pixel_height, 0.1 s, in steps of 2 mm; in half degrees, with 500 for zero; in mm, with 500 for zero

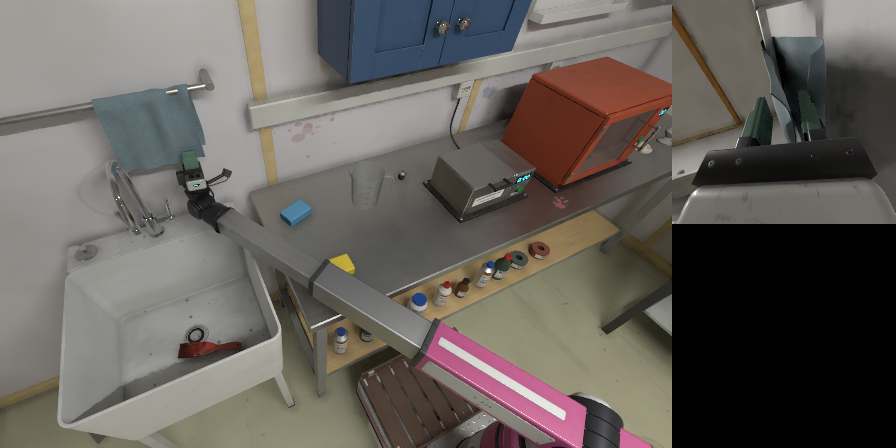R -418 609 811, -3 -97 26, -42 25 88, 34. Camera 1784, 2 75 66, 100 -3 0

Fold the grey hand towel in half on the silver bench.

R186149591
